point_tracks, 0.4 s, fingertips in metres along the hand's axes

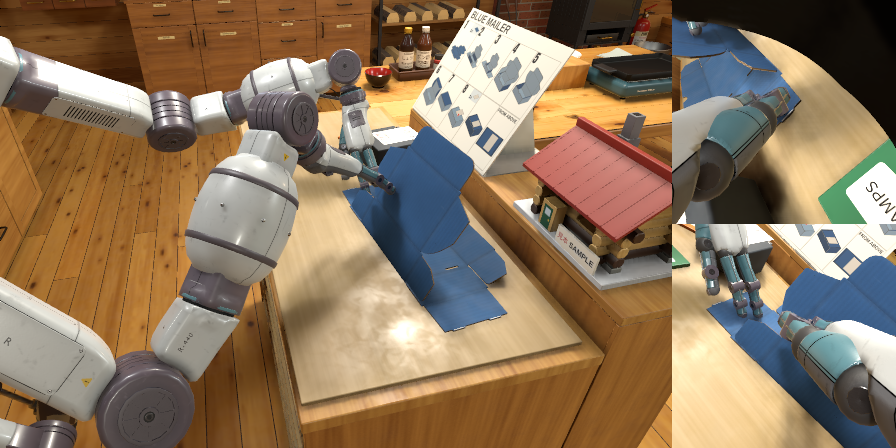R -6 -20 928, -3 84 55, 81 -30 50, 35, tips 72 128 92, 38 177 119, 6 190 126. L 65 -138 1239, 17 69 71, -23 -67 71, 35, tips 72 -128 92, 38 -177 119, 6 -190 124. Base. Camera 1388, -1 -82 -57
0: (333.8, 155.8, 0.862)
1: (319.8, 216.8, 0.914)
2: (343.2, 208.7, 0.942)
3 thumb: (0.072, 0.128, 0.092)
4 index: (0.038, 0.177, 0.119)
5 middle: (0.006, 0.190, 0.126)
10: (353.8, 130.6, 1.154)
11: (357.4, 162.8, 1.258)
12: (363.2, 175.5, 1.220)
13 thumb: (0.072, -0.128, 0.092)
14 index: (0.038, -0.177, 0.119)
15 middle: (0.006, -0.190, 0.124)
base: (0.000, 0.000, 0.000)

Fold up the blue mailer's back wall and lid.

0: (354.4, 162.6, 0.886)
1: (337.1, 222.1, 0.934)
2: (359.7, 215.0, 0.964)
4 index: (0.038, 0.177, 0.120)
5 middle: (0.006, 0.190, 0.125)
10: (354.5, 133.2, 1.155)
11: (357.6, 164.4, 1.260)
12: (362.9, 176.7, 1.226)
13 thumb: (0.073, -0.128, 0.091)
14 index: (0.038, -0.174, 0.123)
15 middle: (0.008, -0.185, 0.130)
